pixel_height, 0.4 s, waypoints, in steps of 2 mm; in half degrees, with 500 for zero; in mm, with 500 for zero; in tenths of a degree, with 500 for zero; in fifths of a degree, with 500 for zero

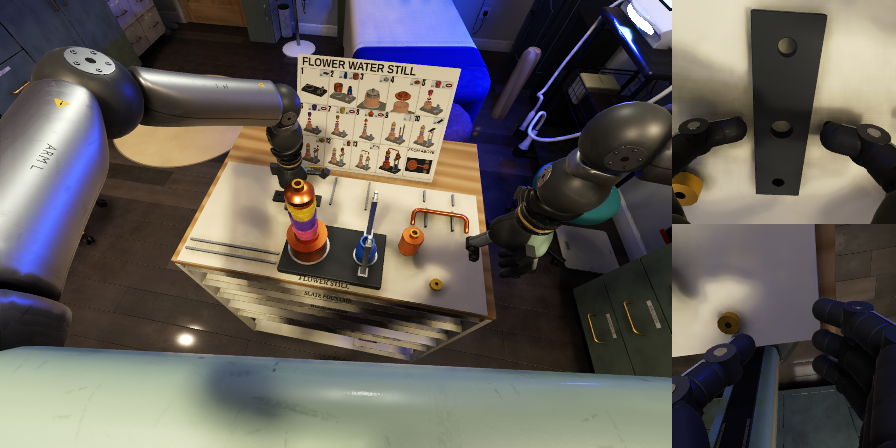R 314 524 244, 0 100 0, 97 0 -25, 40, tips 0 -30 144, 23 28 146, 0 28 146, -23 28 147. L -111 643 487, 0 100 0, -17 0 -99, 46, tips 0 33 129, 23 -102 129, 0 -31 130, -23 -100 132. Base. Head 3 58. Camera 1514, 0 85 53, 100 0 0

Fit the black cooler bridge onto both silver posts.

R489258495t500500500i500500500m500500500r500500500 L296198436500500500486t500492500i500501501m500507500r500498498 E501499
